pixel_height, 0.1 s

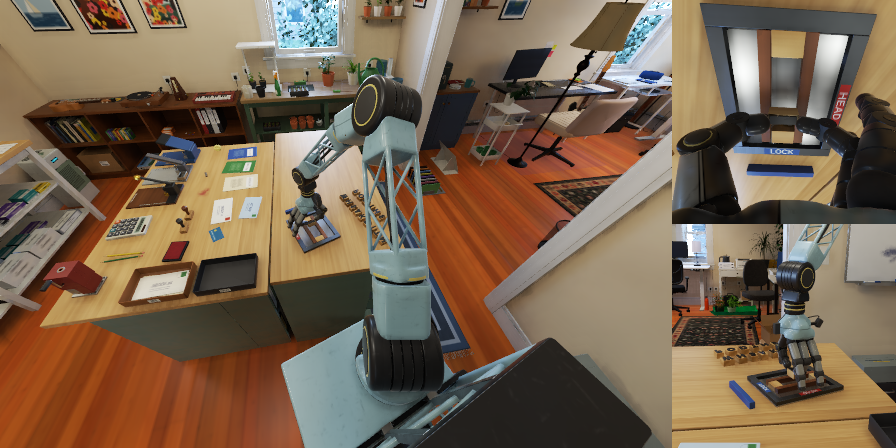R -121 793 745, 0 100 0, -87 0 -50, 32, tips 0 -30 158, 30 100 173, 0 25 160, -30 100 174. Camera 845, 0 74 68, 100 0 0

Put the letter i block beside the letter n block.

R312221055500500500486t500502499i500500500m500495498r500500500
